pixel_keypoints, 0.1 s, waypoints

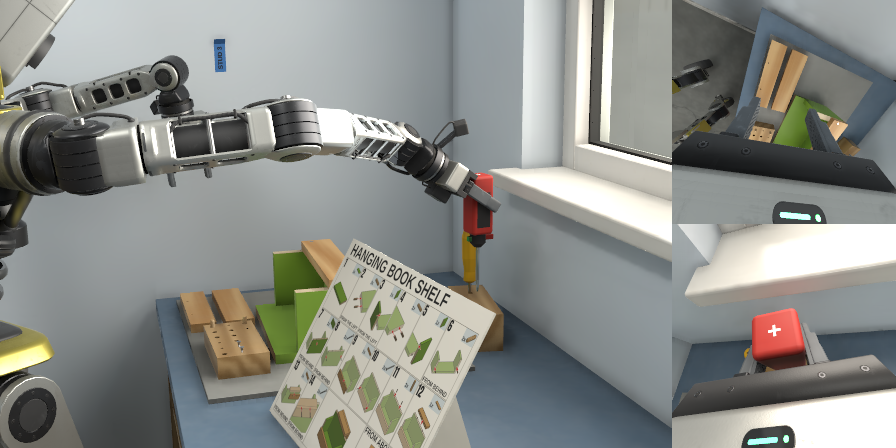R 272 -40 1729, 78 47 41, 37 19 -91, 42. L -292 -96 1903, 14 93 35, 91 -26 32, 64. Base. Camera 613, -3 -98 -22

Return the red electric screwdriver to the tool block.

R599416499640462497655469502 L342341500 B500500500
